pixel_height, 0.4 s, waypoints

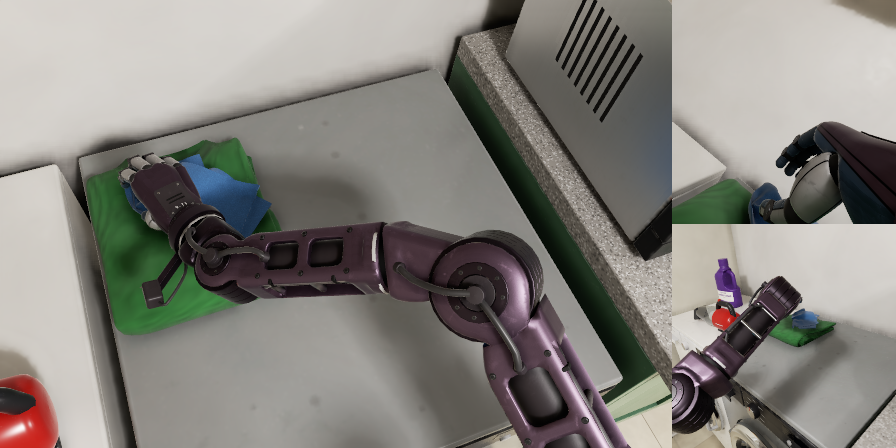R -217 669 427, -49 76 42, -41 -63 66, 34, tips 12 15 104, 18 61 105, 3 61 105, -11 62 102, -23 63 91. Camera 781, 4 86 51, 100 -4 0

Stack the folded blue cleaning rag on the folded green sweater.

R222134187481475457498t500502500i501500501m500500500r500499500l500501500
